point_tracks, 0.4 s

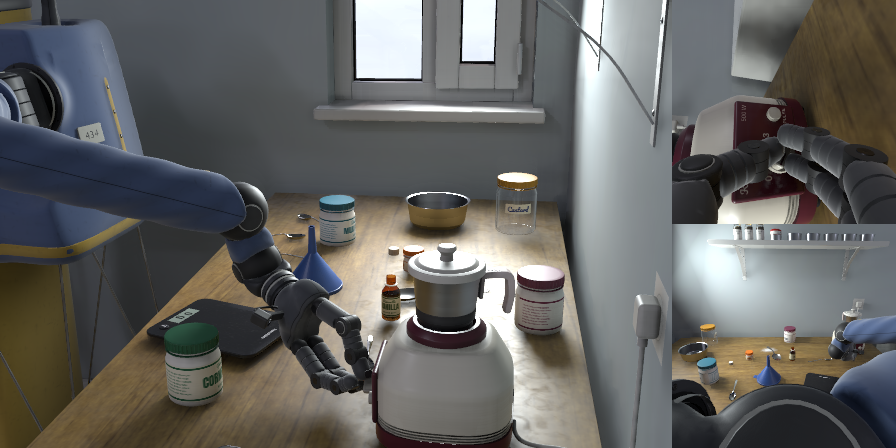R 29 208 1173, 58 55 -60, -28 82 49, 0, tips 0 -11 176, 15 3 175, -15 11 178. Base. Camera 618, -2 -95 -30
0: (307.4, 319.3, 1.245)
1: (358.1, 367.9, 1.168)
2: (353.9, 378.6, 1.178)
3: (0.000, -0.011, 0.176)
4: (0.015, 0.003, 0.175)
5: (-0.015, 0.011, 0.178)
base: (0.000, 0.000, 0.000)

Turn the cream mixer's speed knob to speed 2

0: (306.2, 316.5, 1.240)
1: (357.6, 368.0, 1.168)
2: (353.5, 378.0, 1.179)
3: (0.000, -0.002, 0.172)
4: (0.015, 0.000, 0.174)
5: (-0.015, 0.002, 0.174)
